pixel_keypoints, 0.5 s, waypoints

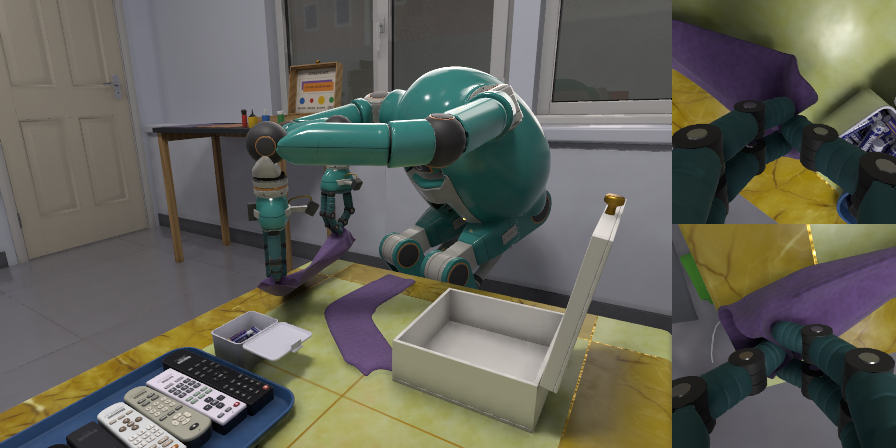R 3 8 1082, -1 97 24, -75 15 -64, 0, tips 0 -8 145, 12 1 147, -12 0 147. L -110 86 808, 2 94 33, 14 32 -94, 0, tips 0 7 145, 12 -2 147, -12 -1 147. Base. Camera 413, -3 -96 -27

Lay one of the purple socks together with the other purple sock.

R501411402506489411500491408t500532478i500473483m500473483 L451449370456562362454553372t500468478i500528483m500527483 B500500500
